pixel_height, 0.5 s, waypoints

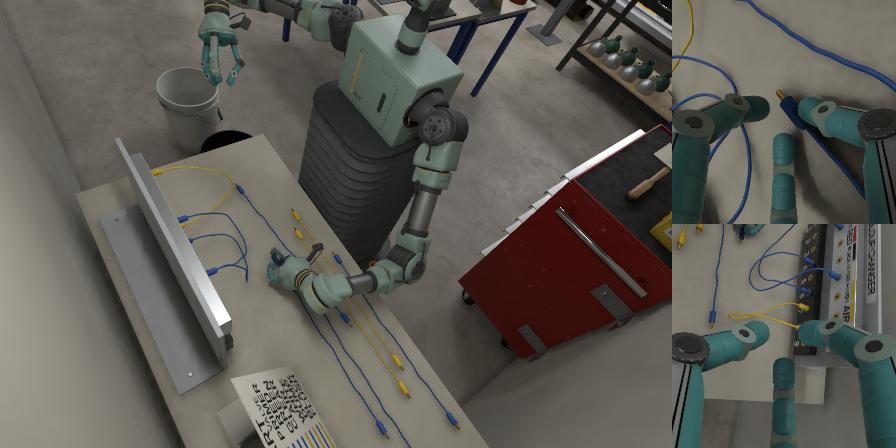R -156 675 835, 15 62 -77, -91 -21 -35, 26, tips 0 -21 146, 18 11 146, -18 11 146. L 35 990 505, -45 63 64, 89 39 24, 26, tips 0 21 146, 18 -10 147, -18 -11 147. Base. Camera 1018, 17 83 54, 98 -20 0

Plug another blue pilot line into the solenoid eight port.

R220078343500500500501t500500500i501501500m501499500 L275259017500500500501t500500500i500500499m499500499 B500500500
